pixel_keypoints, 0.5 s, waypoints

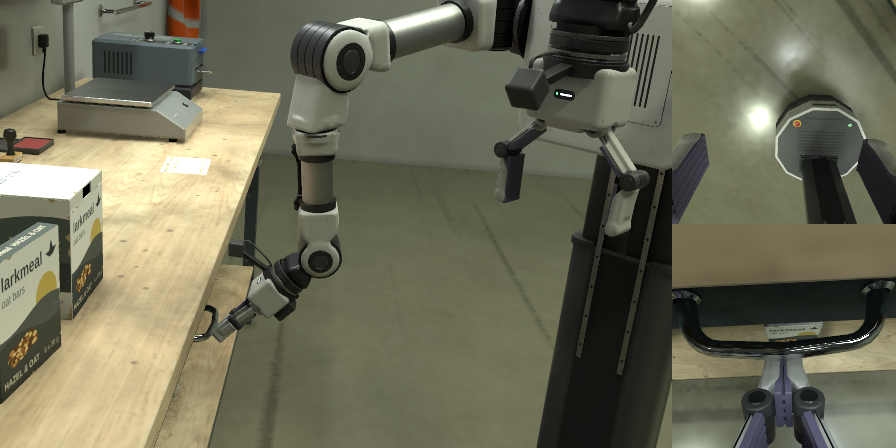R -192 179 1359, -76 62 22, 1 -32 95, 0. L 197 -7 718, -8 95 31, -71 -28 65, 96. Camera 650, 8 -95 -31

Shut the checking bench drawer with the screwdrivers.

R424592499370661498372651501 L744285500666462500782515500
